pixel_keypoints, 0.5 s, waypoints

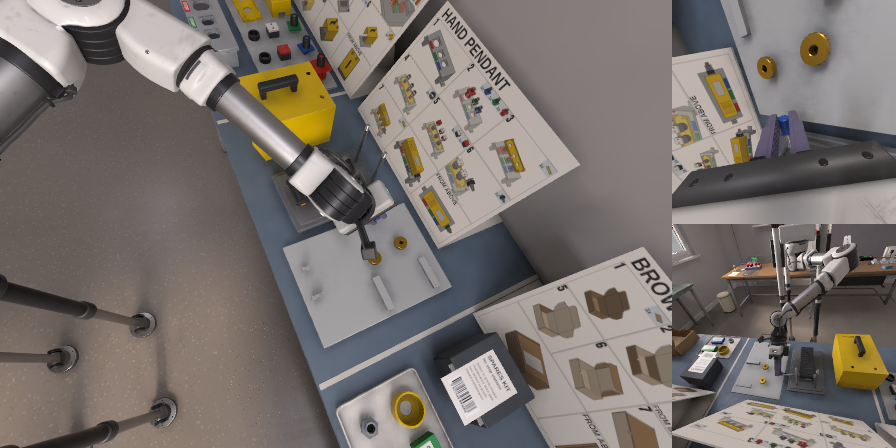R 87 -15 685, 39 13 91, -81 52 27, 14. Base. Camera 652, 14 -40 -91

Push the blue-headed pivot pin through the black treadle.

R511445521535460520527468515 B500500500
